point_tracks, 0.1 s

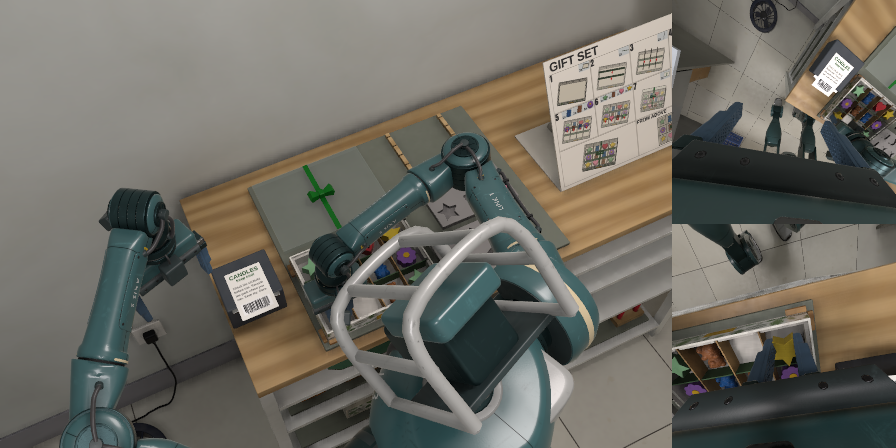R 7 176 1390, 7 58 81, -91 38 -19, 26. L -255 104 1127, 7 58 81, 71 -60 36, 110. Base. Camera 2147, -7 -58 -81
0: (333.9, 280.9, 1.293)
1: (349.0, 307.5, 1.395)
2: (327.7, 316.8, 1.386)
10: (154.1, 246.7, 1.029)
11: (206.8, 263.0, 1.150)
12: (141.9, 314.4, 1.103)
base: (0.000, 0.000, 0.000)

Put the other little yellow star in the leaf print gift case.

0: (334.0, 284.6, 1.305)
1: (346.7, 311.7, 1.405)
2: (330.1, 319.0, 1.398)
10: (154.1, 246.8, 1.029)
11: (206.8, 263.1, 1.150)
12: (141.8, 314.5, 1.103)
